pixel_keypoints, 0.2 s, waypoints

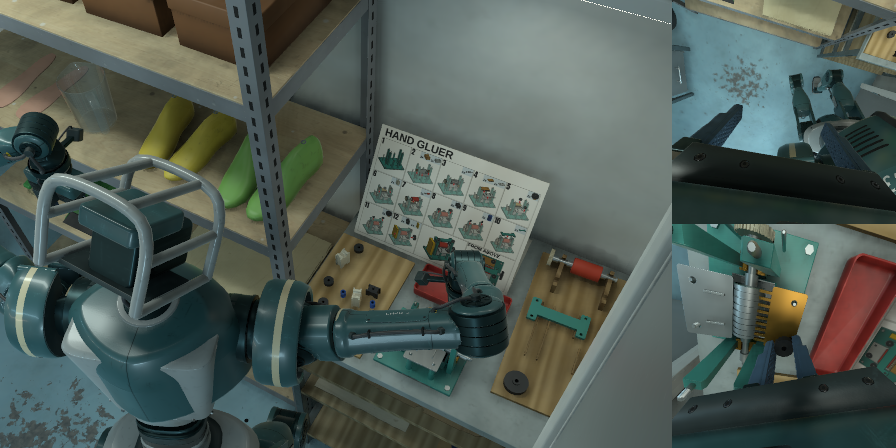R 266 213 1519, 3 63 78, 5 -78 62, 24. L -492 -17 1287, 2 62 78, 88 36 -31, 110. Base. Camera 1421, -2 -62 -79

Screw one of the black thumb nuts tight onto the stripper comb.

R623596500618651501617630499 L220421500 B500500500
